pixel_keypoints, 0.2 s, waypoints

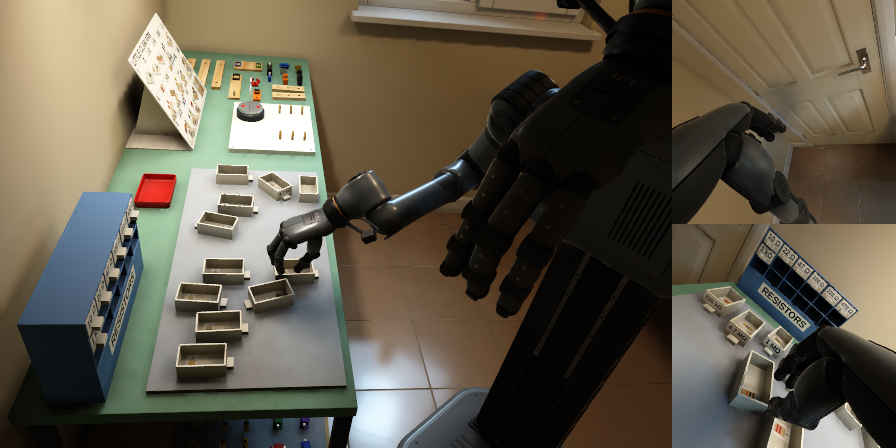R -94 87 1071, -32 78 54, -92 -12 -37, 20, tips 17 29 123, 25 65 125, 6 65 124, -13 40 67. L 135 11 391, -10 79 61, 75 -34 57, 96, tips 17 13 122, 29 -106 123, 6 -107 125, -18 -107 121. Camera 812, 11 -79 -61

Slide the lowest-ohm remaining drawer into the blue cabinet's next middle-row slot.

R480484531479552532458551532t500500500i500500500m500501500r500500500 L739295500
